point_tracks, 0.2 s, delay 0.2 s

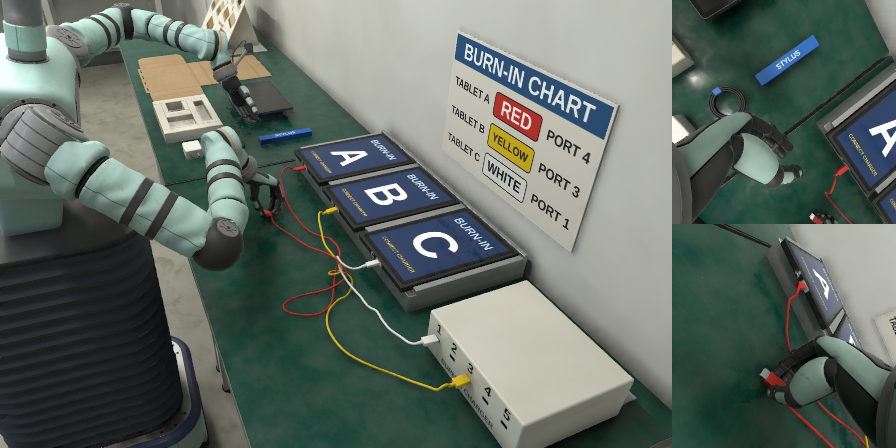R -161 -30 1269, 3 91 42, 82 -27 51, 11, tips 13 27 105, 19 50 106, 4 51 106. L -209 -282 1408, 60 74 -32, 11 -46 -88, 20, tips 12 -23 105, 18 -56 106, 3 -56 106. Base. Camera 720, 0 -82 -58
0: (261.4, 160.9, 1.218)
1: (260.1, 211.6, 1.261)
2: (271.8, 208.3, 1.277)
3: (0.013, 0.027, 0.105)
4: (0.019, 0.050, 0.106)
5: (0.004, 0.051, 0.106)
10: (229.7, 83.7, 1.446)
11: (254.3, 109.2, 1.391)
12: (254.6, 119.1, 1.426)
13: (0.012, -0.023, 0.105)
14: (0.018, -0.056, 0.106)
15: (0.003, -0.056, 0.106)
base: (0.000, 0.000, 0.000)

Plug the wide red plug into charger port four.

0: (261.0, 156.9, 1.213)
1: (260.8, 206.7, 1.262)
2: (268.3, 204.5, 1.272)
3: (0.014, 0.039, 0.101)
4: (0.017, 0.041, 0.103)
5: (0.004, 0.046, 0.103)
10: (229.6, 83.6, 1.446)
11: (254.2, 109.1, 1.391)
12: (254.6, 119.0, 1.426)
13: (0.012, -0.022, 0.105)
